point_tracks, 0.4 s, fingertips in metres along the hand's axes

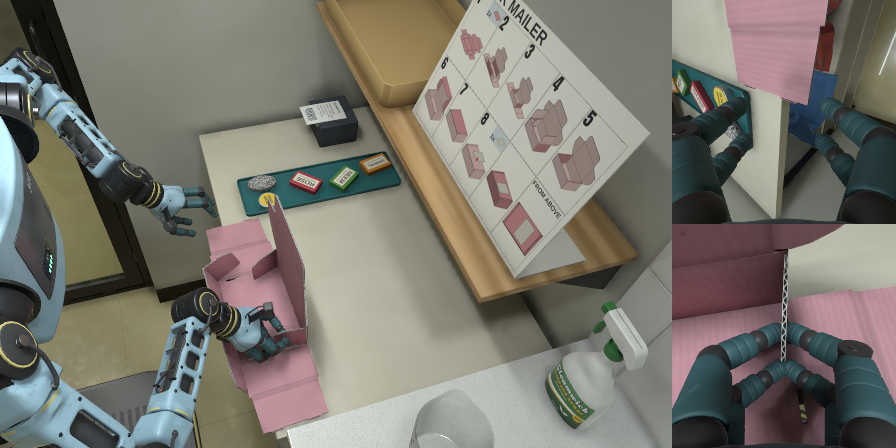R -121 245 1183, 60 41 69, 18 77 -61, 0, tips 19 -6 127, 19 6 128, -19 5 127, -19 -4 127. L -321 -16 1343, 55 33 77, -75 59 28, 59, tips 18 38 131, 19 -38 131, -19 -38 131, -19 38 131. Base. Camera 1906, 6 -63 -78
0: (235.2, 324.2, 1.100)
1: (276.2, 336.3, 1.189)
2: (277.4, 344.9, 1.176)
3 thumb: (0.019, -0.006, 0.127)
4 index: (0.019, 0.006, 0.128)
5 middle: (-0.019, 0.005, 0.127)
6 ring: (-0.019, -0.004, 0.127)
10: (159.1, 198.0, 1.250)
11: (187.5, 226.3, 1.354)
12: (210.6, 206.3, 1.332)
13 thumb: (0.018, 0.038, 0.131)
14 index: (0.019, -0.038, 0.131)
15 middle: (-0.019, -0.038, 0.131)
16 ring: (-0.019, 0.038, 0.131)
base: (0.000, 0.000, 0.000)

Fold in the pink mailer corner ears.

0: (237.6, 325.7, 1.107)
1: (276.7, 338.9, 1.197)
2: (277.9, 347.4, 1.185)
3 thumb: (0.018, 0.008, 0.119)
4 index: (0.019, -0.019, 0.111)
5 middle: (-0.019, -0.019, 0.111)
6 ring: (-0.019, 0.019, 0.112)
10: (174.0, 207.9, 1.293)
11: (201.0, 234.6, 1.396)
12: (223.6, 215.4, 1.372)
16 ring: (-0.019, 0.037, 0.131)
